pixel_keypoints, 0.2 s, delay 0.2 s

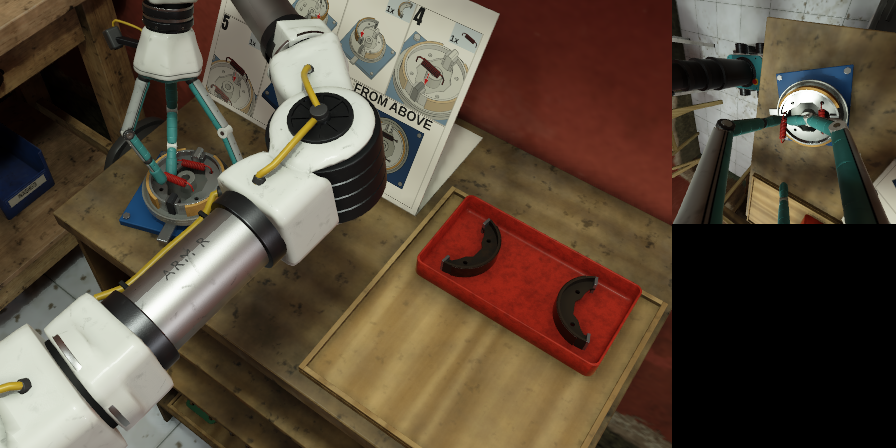R -223 -67 1000, -11 84 53, 79 -25 56, 81, tips 0 -11 199, 9 6 200, -103 59 190. Base. Camera 858, 0 -59 -81

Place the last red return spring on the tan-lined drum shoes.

R334314522307450518360424518t500505498i495493497m501499500 B500500500
